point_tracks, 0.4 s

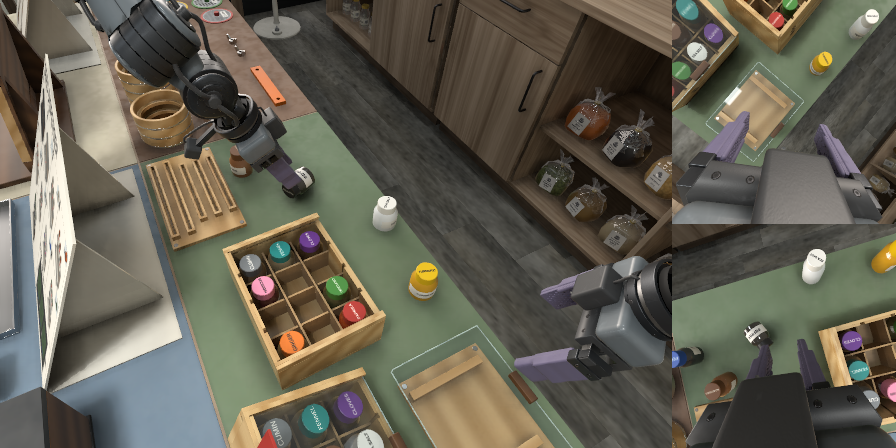R -85 -91 721, 41 44 80, 38 72 -59, 38. L 239 122 484, -37 40 84, 54 -64 54, 94. Base. Camera 1415, 1 -64 -77
0: (244.3, 125.9, 0.625)
1: (280.2, 159.1, 0.738)
2: (290.7, 180.8, 0.704)
10: (648.2, 305.1, 0.383)
11: (557.0, 293.5, 0.515)
12: (529.8, 371.7, 0.453)
base: (0.000, 0.000, 0.000)

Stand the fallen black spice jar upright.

0: (245.1, 134.1, 0.641)
1: (277.7, 156.5, 0.758)
2: (295.7, 174.6, 0.730)
10: (648.5, 305.3, 0.383)
11: (557.2, 293.6, 0.515)
12: (530.0, 371.9, 0.453)
